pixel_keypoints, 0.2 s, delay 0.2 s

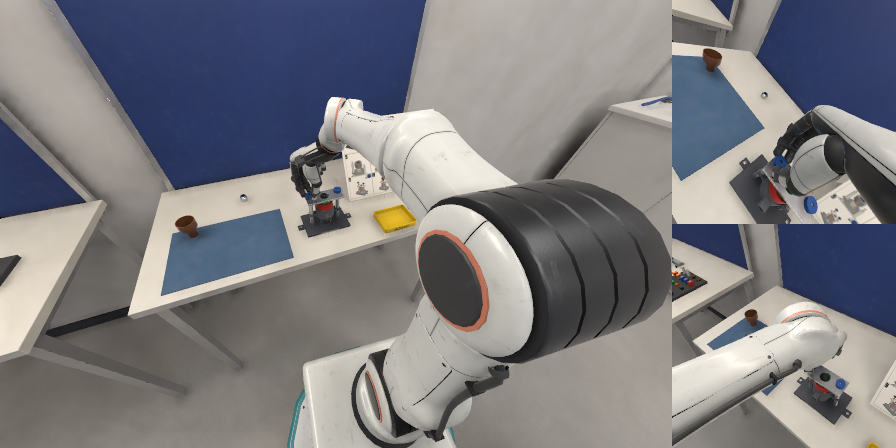R -85 -99 716, 1 69 72, -66 -54 52, 14, tips 21 48 176, 34 84 178, 8 83 177, -14 61 79, -31 59 72. Camera 592, 0 -70 -72

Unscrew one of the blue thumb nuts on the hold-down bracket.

R469401500475453506470451491t504527490i497487495m500488495r500500500l501500501
